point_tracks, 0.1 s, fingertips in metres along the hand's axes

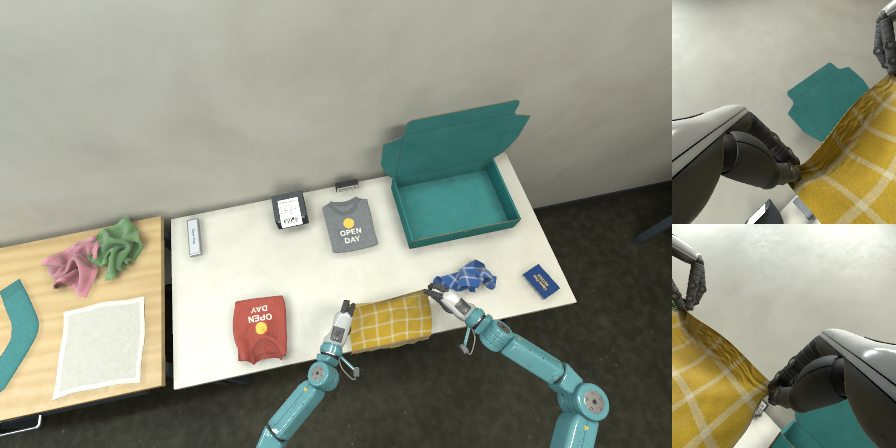R 289 209 1197, -51 -20 83, -49 -73 -48, 0, tips 14 40 125, 22 50 126, 3 46 125. L 45 254 1190, 25 -39 88, -15 89 43, 0, tips 15 -39 125, 21 -50 126, 4 -48 126. Base. Camera 1344, -5 -42 -90
0: (458.5, 305.2, 1.097)
1: (429.5, 292.5, 1.202)
2: (427.0, 288.4, 1.192)
3 thumb: (0.014, 0.040, 0.125)
4 index: (0.022, 0.050, 0.126)
5 middle: (0.003, 0.046, 0.125)
10: (340.1, 330.6, 1.084)
11: (349.0, 308.3, 1.194)
12: (350.1, 303.1, 1.185)
13 thumb: (0.015, -0.039, 0.125)
14 index: (0.021, -0.050, 0.126)
15 middle: (0.004, -0.048, 0.126)
base: (0.000, 0.000, 0.000)

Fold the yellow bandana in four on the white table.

0: (455.3, 299.3, 1.116)
1: (427.0, 287.3, 1.221)
2: (424.6, 283.1, 1.211)
3 thumb: (0.016, 0.053, 0.121)
4 index: (0.021, 0.043, 0.123)
5 middle: (0.004, 0.043, 0.124)
10: (338.8, 324.6, 1.103)
11: (347.7, 303.1, 1.213)
12: (348.7, 298.0, 1.204)
13 thumb: (0.016, -0.051, 0.122)
14 index: (0.020, -0.043, 0.123)
15 middle: (0.004, -0.044, 0.125)
